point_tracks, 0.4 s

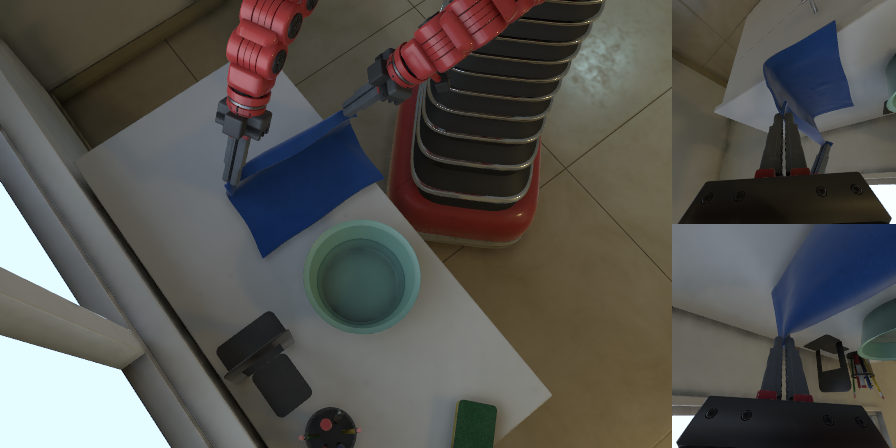R -181 -84 1119, -26 77 58, 90 41 -14, 4. L 26 -209 1156, -59 30 75, 10 95 -30, 3. Camera 1169, 0 -31 -95
0: (243.1, 115.0, 1.049)
1: (224.8, 172.1, 1.120)
2: (236.9, 177.6, 1.117)
10: (393.5, 75.1, 1.066)
11: (349.9, 112.3, 1.152)
12: (348.6, 100.9, 1.159)

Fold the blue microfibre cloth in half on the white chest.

0: (243.3, 118.1, 1.059)
1: (224.8, 173.2, 1.134)
2: (238.0, 179.3, 1.130)
10: (391.2, 78.4, 1.078)
11: (349.2, 114.3, 1.166)
12: (348.1, 104.4, 1.172)
